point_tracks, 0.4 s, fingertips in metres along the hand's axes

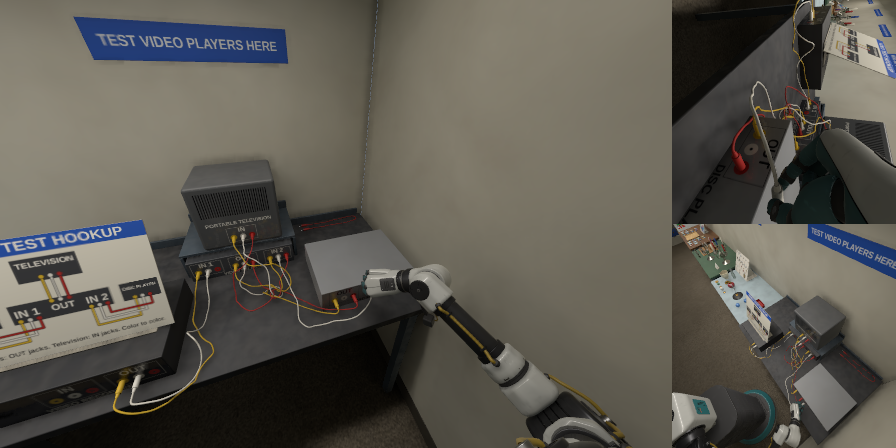R 107 198 724, -19 15 97, -97 13 -21, 1, tips 15 36 124, 16 59 126, 6 44 65, -10 42 58, -22 41 52. Base. Head -21 32. Camera 688, 1 -83 -56
0: (382.9, 289.2, 0.608)
1: (371.1, 283.5, 0.727)
2: (365.1, 284.7, 0.722)
3 thumb: (0.015, 0.036, 0.124)
4 index: (0.016, 0.059, 0.126)
5 middle: (0.006, 0.044, 0.065)
6 ring: (-0.010, 0.042, 0.058)
7 little: (-0.022, 0.041, 0.052)
base: (0.000, 0.000, 0.000)
head: (-0.374, 0.565)

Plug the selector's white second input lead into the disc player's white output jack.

0: (378.2, 305.0, 0.586)
1: (365.3, 296.3, 0.704)
2: (359.4, 297.8, 0.699)
3 thumb: (0.016, 0.042, 0.122)
4 index: (0.017, 0.053, 0.124)
6 ring: (-0.010, 0.043, 0.058)
